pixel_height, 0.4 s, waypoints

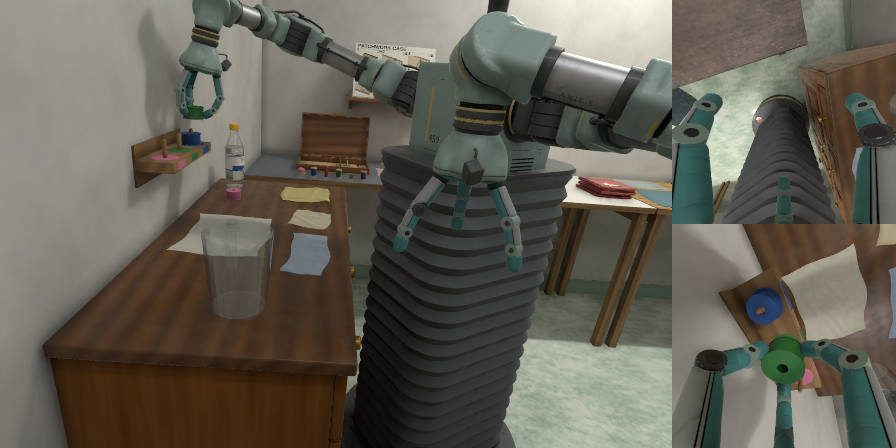R -332 116 1022, -20 98 -2, 59 10 -80, 42, tips 0 -28 146, 25 15 146, -26 15 146. L 183 209 528, 0 100 0, -97 0 -23, 142, tips 0 82 147, 71 -41 147, -71 -41 147. Base. Camera 565, 3 35 94, 100 -7 0

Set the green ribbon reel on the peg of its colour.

R176107454499495501485t500515494i481489491m520489491 L456240355500500500500 B500500500
